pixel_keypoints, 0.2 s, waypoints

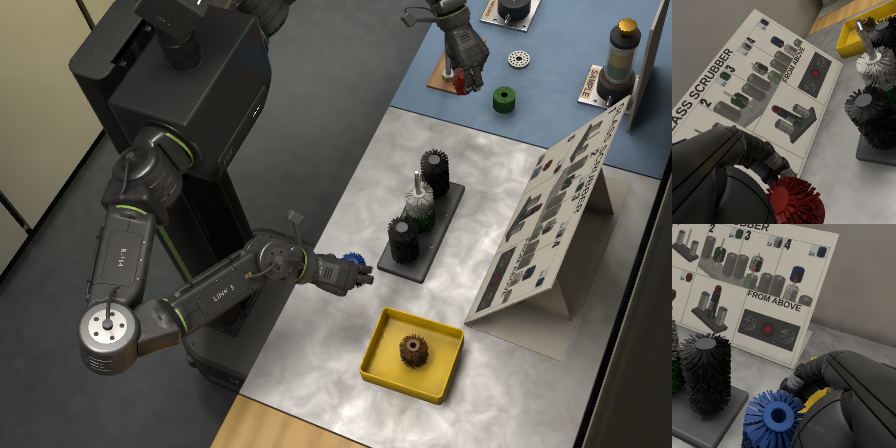R 31 82 1635, 32 5 95, 90 30 -32, 43, tips 12 10 104, 20 65 105, 5 65 105, -9 35 47, -18 35 43. L 250 -281 1739, 13 52 84, -47 -72 52, 34, tips 12 -14 104, 20 -61 105, 5 -61 105, -9 -36 47, -18 -35 42. Base. Camera 1555, -13 -52 -84

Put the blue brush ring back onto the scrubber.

R496536475505532475529544478t502526495i499487497m500488497r500500500l500500500 L625221500620275498631294502t503472492i498513497m500513496r500500500l500500500 B500500500
